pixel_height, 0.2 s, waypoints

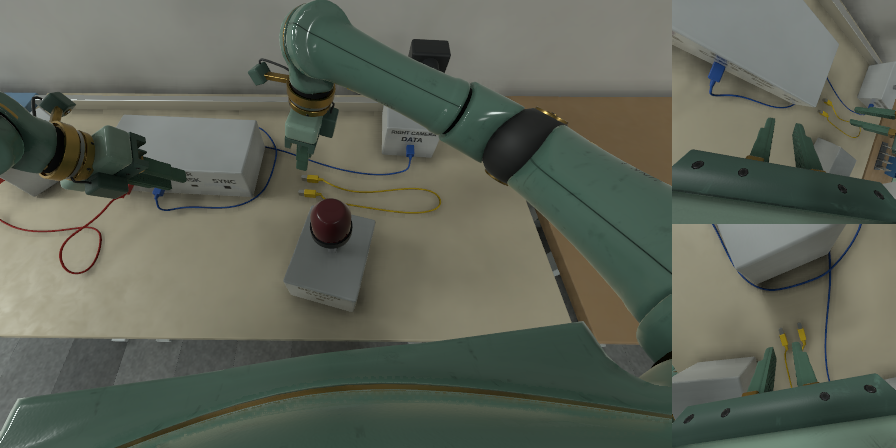R -59 399 357, -17 99 -1, 18 4 98, 24. L -277 372 286, 39 85 36, 89 -45 10, 26. Base. Camera 511, 0 88 47, 100 0 0

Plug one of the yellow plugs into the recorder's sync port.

R302171076503493498501 L170178139
